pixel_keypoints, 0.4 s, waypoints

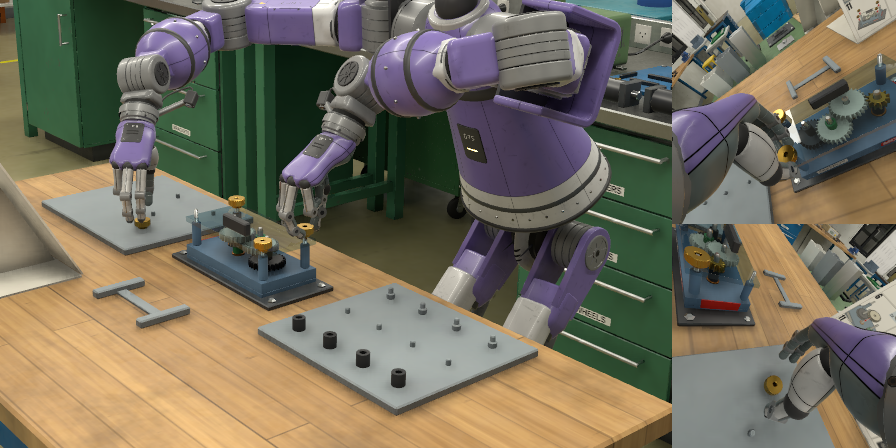R -320 -30 1850, -1 94 34, -10 34 -94, 65, tips 15 9 124, 24 86 125, 6 91 125, -10 40 66. L -45 2 1638, -1 94 35, 72 -24 66, 19, tips 15 -30 124, 24 -63 125, 7 -64 125, -10 -43 56. Base. Camera 662, 1 -94 -34

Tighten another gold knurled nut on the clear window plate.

R303372501312468496302486507t500510500i500488500m500487500r500500500 L469383500475498497463504503t501492498i499505499m499505499r500501500 B500500500
